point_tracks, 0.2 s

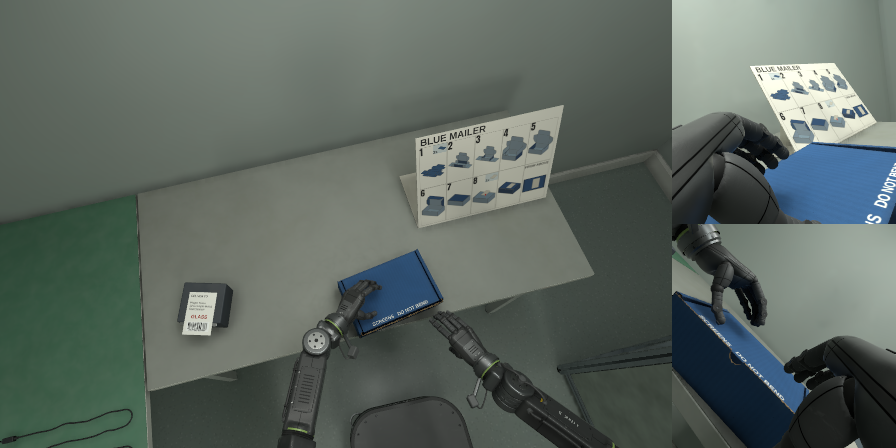R 272 282 1017, -30 -6 95, -52 -83 -22, 81, tips 12 -10 103, 18 89 104, 3 90 105, -11 91 102, -24 88 86. L 102 202 1051, 72 2 70, -14 98 11, 57, tips 16 -6 104, 18 -76 105, 4 -76 105, -11 -77 102, -23 -76 91. Base. Camera 1947, -3 -40 -92
0: (471.6, 351.0, 0.903)
1: (451.1, 348.7, 1.028)
2: (432.8, 318.5, 1.006)
3: (0.012, -0.010, 0.103)
4: (0.018, 0.089, 0.104)
5: (0.003, 0.090, 0.105)
6: (-0.011, 0.091, 0.102)
7: (-0.024, 0.088, 0.086)
10: (341.8, 305.2, 0.967)
11: (371.6, 313.8, 1.056)
12: (376.1, 285.5, 1.047)
13: (0.016, -0.006, 0.104)
14: (0.018, -0.076, 0.105)
15: (0.004, -0.076, 0.105)
16: (-0.011, -0.077, 0.102)
17: (-0.023, -0.076, 0.091)
base: (0.000, 0.000, 0.000)

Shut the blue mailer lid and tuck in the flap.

0: (471.6, 350.1, 0.904)
1: (451.2, 348.0, 1.029)
2: (432.9, 317.7, 1.007)
5: (0.004, 0.089, 0.106)
6: (-0.011, 0.090, 0.102)
10: (342.6, 301.0, 0.937)
11: (373.0, 311.5, 1.026)
12: (378.1, 279.3, 1.016)
13: (0.009, 0.002, 0.103)
14: (0.017, -0.076, 0.105)
16: (-0.011, -0.076, 0.102)
17: (-0.023, -0.077, 0.091)
